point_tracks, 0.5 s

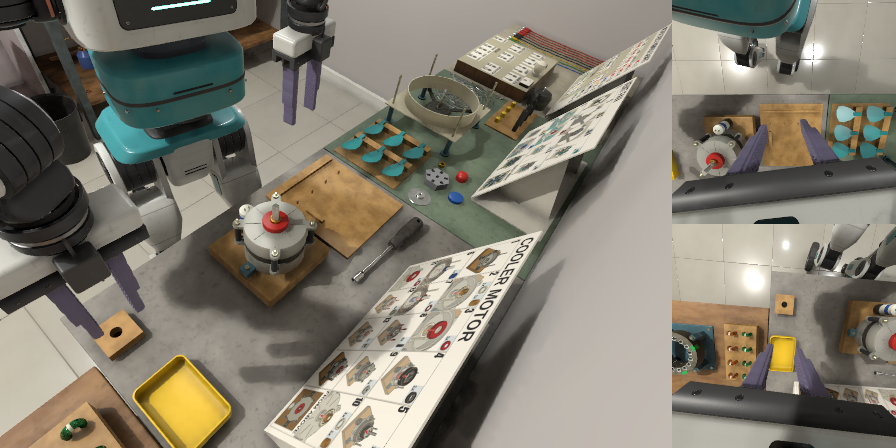R -268 107 458, -13 63 76, 69 -50 53, 39. L -73 -233 775, -14 64 76, 52 -60 60, 60. Base. Camera 654, 13 -63 -76
0: (73.3, 255.5, 0.366)
1: (87.3, 327.6, 0.442)
2: (136.5, 296.9, 0.474)
10: (303.3, 51.3, 0.684)
11: (310.0, 101.0, 0.799)
12: (287.3, 117.6, 0.751)
base: (0.000, 0.000, 0.000)

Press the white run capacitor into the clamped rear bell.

0: (73.3, 255.8, 0.366)
1: (87.2, 327.9, 0.442)
2: (136.4, 297.2, 0.474)
10: (305.6, 48.5, 0.687)
11: (312.1, 97.9, 0.803)
12: (289.6, 114.6, 0.755)
